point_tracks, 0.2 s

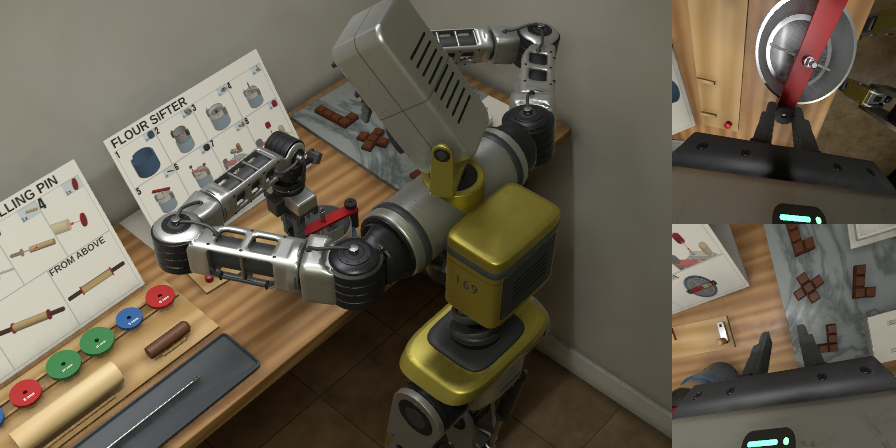R 81 -243 2050, -17 49 86, 76 -49 43, 36. L -83 13 1874, 6 70 71, 66 51 -56, 23. Base. Camera 1475, -6 -70 -71
0: (384.2, 76.7, 1.947)
1: (362.8, 116.7, 2.038)
2: (382.0, 105.2, 2.062)
10: (287.7, 185.4, 1.789)
11: (300.3, 235.4, 1.862)
12: (286.4, 224.3, 1.886)
base: (0.000, 0.000, 0.000)

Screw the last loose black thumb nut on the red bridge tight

0: (384.3, 76.7, 1.947)
1: (362.9, 116.8, 2.038)
2: (382.1, 105.2, 2.062)
10: (287.6, 185.3, 1.789)
11: (295.3, 235.6, 1.862)
12: (291.3, 223.9, 1.885)
